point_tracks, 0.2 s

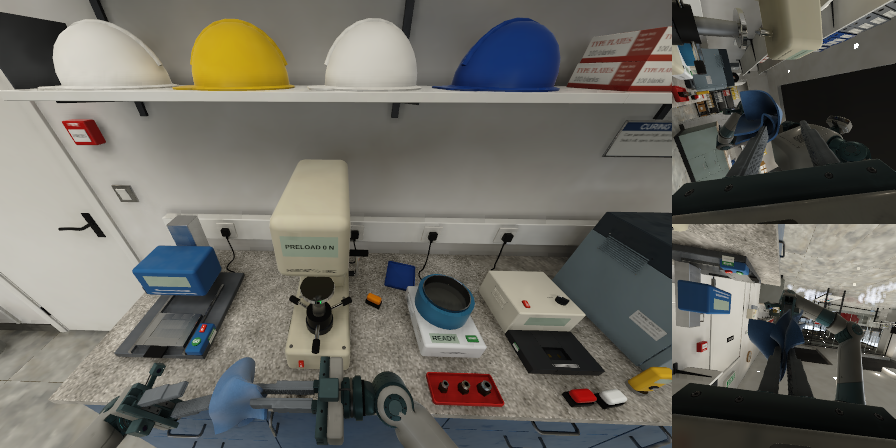R -151 339 442, -100 2 4, -2 56 -83, 12. L -283 345 449, 86 -41 -31, -51 -72 -48, 60. Camera 1659, 0 -83 -56
0: (318.9, 395.5, 0.438)
1: (260.7, 385.5, 0.455)
2: (255.8, 404.8, 0.429)
10: (156.9, 404.9, 0.486)
11: (176.9, 388.0, 0.430)
12: (209.2, 402.0, 0.468)

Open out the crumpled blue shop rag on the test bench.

0: (318.6, 392.7, 0.427)
1: (258.7, 382.9, 0.443)
2: (254.0, 400.8, 0.419)
10: (158.6, 404.9, 0.481)
11: (173.9, 386.5, 0.422)
12: (209.0, 400.3, 0.458)
